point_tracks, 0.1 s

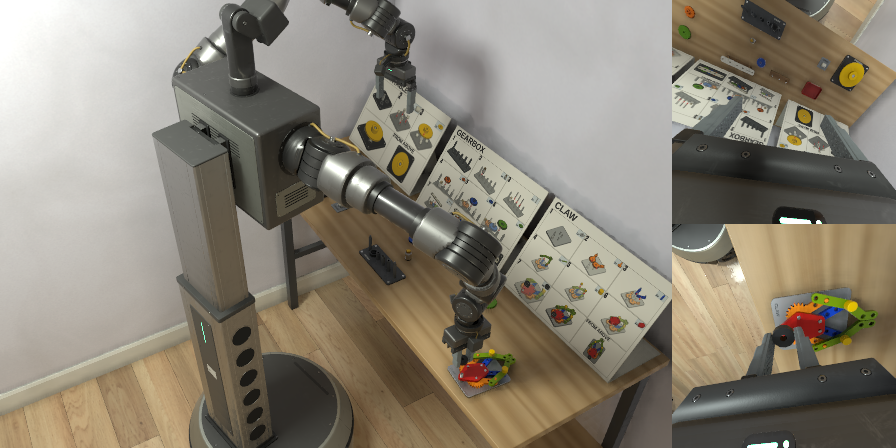R 319 339 1727, 2 77 64, 88 -31 35, 29. L 168 -351 1962, 2 77 64, -66 -47 59, 110. Base. Camera 1449, -2 -77 -64
0: (467.0, 325.7, 1.650)
1: (454.0, 361.5, 1.719)
2: (469.9, 354.1, 1.736)
10: (395.2, 61.4, 1.886)
11: (377.9, 91.9, 2.001)
12: (410.2, 108.5, 1.924)
base: (0.000, 0.000, 0.000)

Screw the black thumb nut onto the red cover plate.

0: (467.5, 334.6, 1.649)
1: (459.3, 367.9, 1.722)
2: (465.8, 364.8, 1.729)
10: (395.4, 61.5, 1.886)
11: (378.1, 91.9, 2.001)
12: (410.3, 108.5, 1.925)
